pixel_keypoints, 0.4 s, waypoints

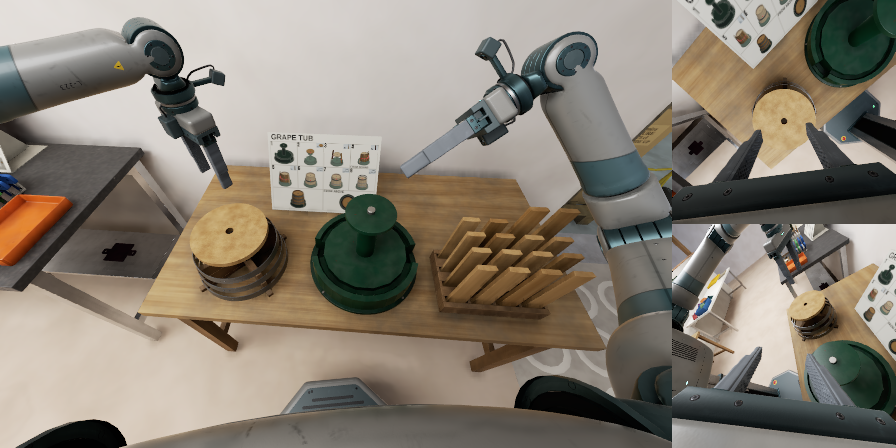R 138 -106 476, -77 53 35, 26 -24 94, 80. L -292 -120 605, 0 62 79, 78 50 -39, 80. Base. Head -5 52. Camera 786, 0 -62 -79

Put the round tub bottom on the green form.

R542306375510426475513390447 L332384553377443582337447508 B500500500
